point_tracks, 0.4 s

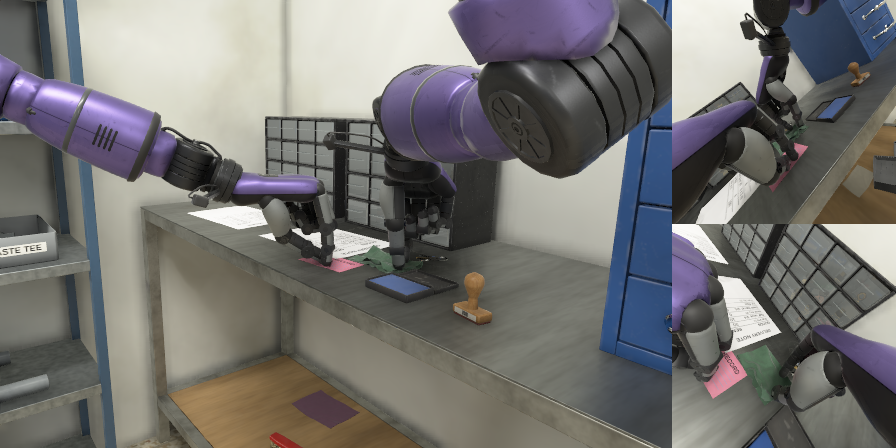R 140 66 1089, -2 97 23, 36 -21 91, 8, tips 27 60 217, 27 111 219, 11 76 128, -17 71 114, -37 68 103. L -25 66 1093, 44 84 31, -86 49 -10, 0, tips 22 -78 211, 44 -79 216, 5 -78 112, -17 -74 100, -39 -73 91. Camera 1207, 1 -98 -22
0: (403.5, 198.6, 1.062)
1: (399.2, 256.1, 1.077)
2: (402.4, 252.6, 1.102)
3: (0.027, 0.060, 0.217)
4: (0.027, 0.111, 0.219)
5: (0.011, 0.076, 0.128)
6: (-0.017, 0.071, 0.114)
7: (-0.037, 0.068, 0.103)
10: (297.1, 205.9, 1.057)
11: (319.3, 256.3, 1.092)
12: (327.5, 251.6, 1.094)
13: (0.022, -0.078, 0.211)
14: (0.044, -0.079, 0.216)
15: (0.005, -0.078, 0.112)
16: (-0.017, -0.074, 0.100)
17: (-0.039, -0.073, 0.091)

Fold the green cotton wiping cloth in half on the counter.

0: (403.8, 200.1, 1.062)
1: (399.5, 257.6, 1.076)
2: (402.8, 254.0, 1.102)
3: (0.026, 0.059, 0.218)
6: (-0.017, 0.071, 0.113)
7: (-0.037, 0.069, 0.102)
10: (297.4, 206.3, 1.057)
11: (319.5, 256.7, 1.092)
12: (327.7, 252.1, 1.094)
13: (0.022, -0.063, 0.215)
14: (0.036, -0.091, 0.220)
15: (0.004, -0.078, 0.112)
16: (-0.016, -0.075, 0.100)
17: (-0.039, -0.072, 0.091)
